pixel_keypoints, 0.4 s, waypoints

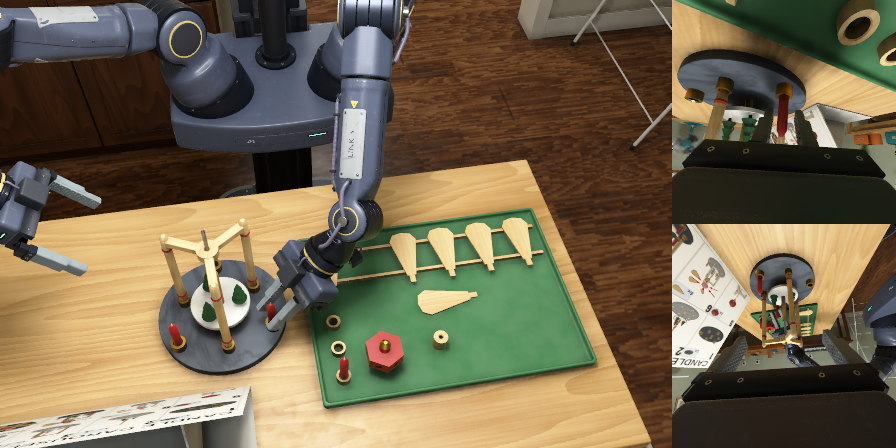R -364 13 1015, 71 40 58, -4 -80 60, 110. L -108 148 1157, -62 69 36, 48 71 -52, 30. Base. Camera 1082, 1 -60 -80

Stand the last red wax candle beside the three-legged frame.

R168460500 L498529487462625485446592484
